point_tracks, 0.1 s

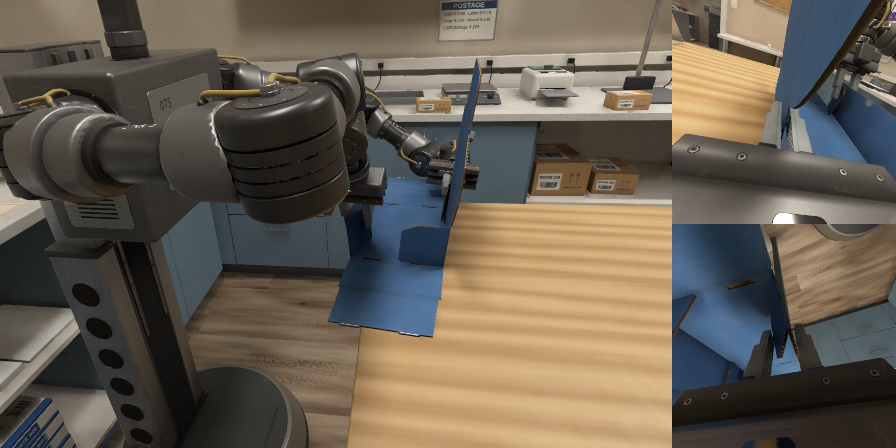R 42 -9 778, 16 61 78, -96 -10 27, 27. L 240 -72 877, -30 45 -84, -95 -16 25, 8. Base. Camera 413, -4 -88 -46
0: (349.1, 173.1, 0.685)
1: (369.9, 219.6, 0.772)
2: (345.2, 217.2, 0.784)
10: (452.3, 169.5, 0.979)
11: (442.2, 187.8, 0.881)
12: (455.8, 189.7, 0.874)
base: (0.000, 0.000, 0.000)

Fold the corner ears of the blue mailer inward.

0: (349.7, 175.7, 0.671)
1: (377.3, 223.3, 0.755)
2: (339.0, 219.4, 0.774)
10: (452.3, 169.7, 0.979)
11: (442.9, 188.4, 0.881)
12: (455.3, 190.1, 0.874)
